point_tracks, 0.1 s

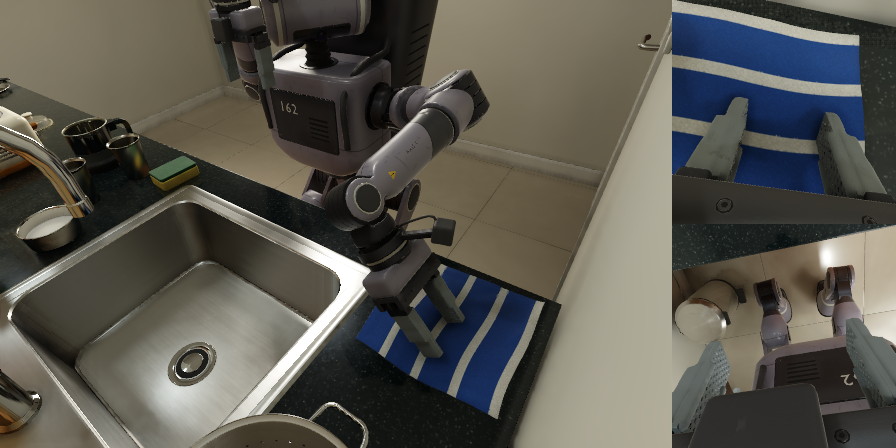R -172 -292 758, 9 77 63, -79 -33 51, 94. L 141 143 513, 57 81 14, -62 53 -58, 56. Camera 1378, -9 -77 -64
0: (233.2, 8.9, 0.682)
1: (268.9, 80.5, 0.729)
2: (230.2, 72.8, 0.788)
10: (391.3, 258.3, 0.496)
11: (426.4, 349.6, 0.491)
12: (452.2, 310.7, 0.534)

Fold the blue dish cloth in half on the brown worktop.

0: (233.2, 9.1, 0.681)
1: (268.9, 80.8, 0.728)
2: (230.1, 73.1, 0.787)
10: (395.9, 255.1, 0.501)
11: (430.3, 345.3, 0.497)
12: (455.3, 306.7, 0.541)
